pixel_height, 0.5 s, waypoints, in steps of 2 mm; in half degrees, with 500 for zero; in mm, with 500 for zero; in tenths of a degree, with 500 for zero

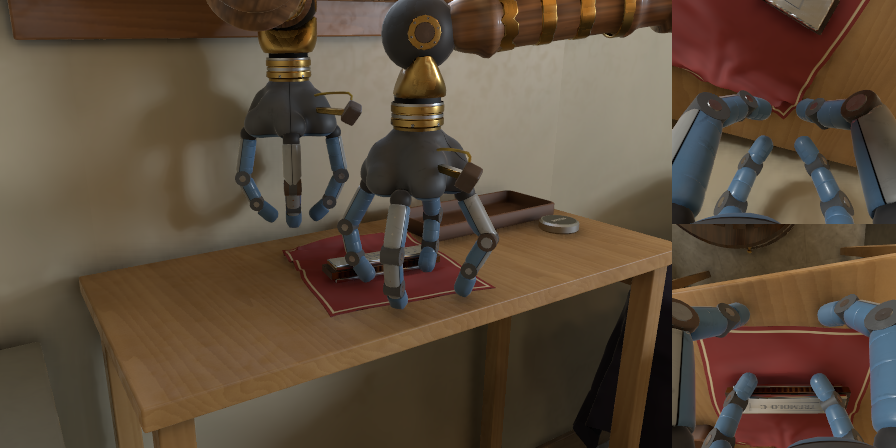R 91 275 683, 0 100 0, -92 0 40, 100, tips 0 -60 179, 59 0 179, 0 60 178, -59 0 179. L -64 229 826, 0 100 0, 8 1 -100, 43, tips 0 31 179, 31 0 179, 0 -31 179, -31 0 179. Base. Camera 1059, 0 29 96, 100 1 0

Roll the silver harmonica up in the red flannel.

R400266392500500500501t500501500i499500500m500500500r501500500 L292208415500500500501t500500500i500500500m500500500r500500500 B500500500
